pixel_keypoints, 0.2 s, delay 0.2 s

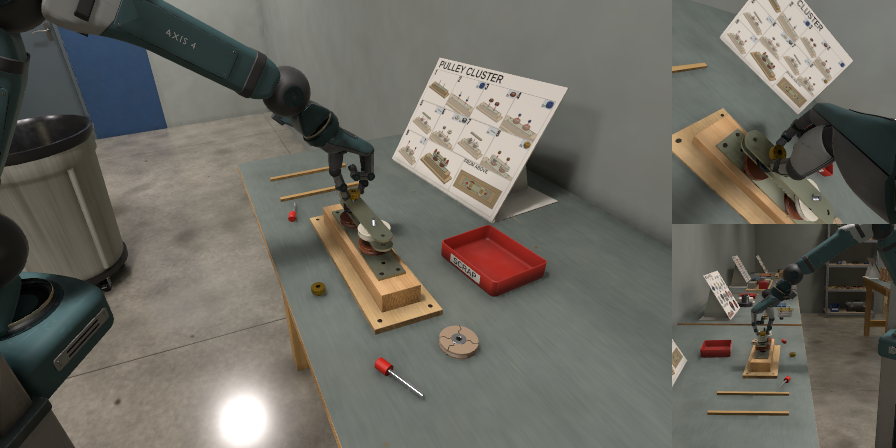R 33 -65 831, 7 86 51, 90 -27 33, 10, tips 10 29 125, 18 64 126, 7 45 69. Base. Camera 505, -7 -86 -51

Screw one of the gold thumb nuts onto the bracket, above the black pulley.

R513357499508452498524445501t504495500i496505500m500500499 B500500500
